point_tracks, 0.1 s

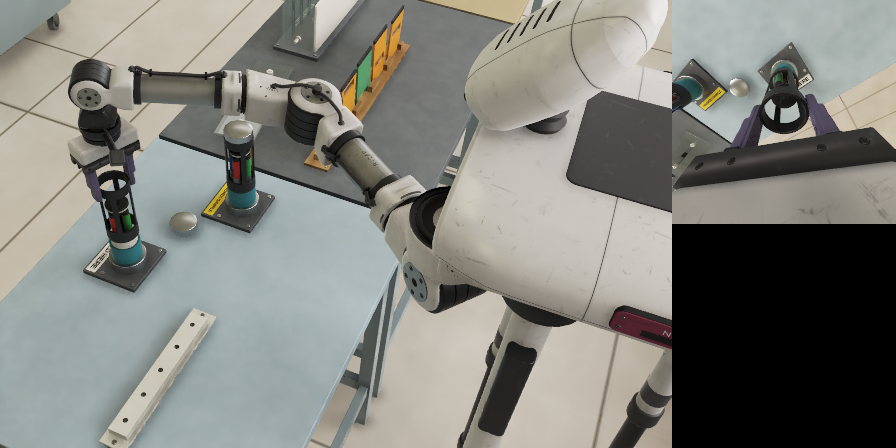R -407 -70 1408, -5 69 72, -73 47 -50, 58. Base. Camera 1205, 5 -69 -72
0: (101.1, 133.7, 1.322)
1: (130.7, 175.3, 1.428)
2: (93.3, 194.4, 1.389)
base: (0.000, 0.000, 0.000)

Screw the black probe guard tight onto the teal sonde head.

0: (101.1, 134.3, 1.324)
1: (128.4, 176.8, 1.428)
2: (95.9, 193.7, 1.393)
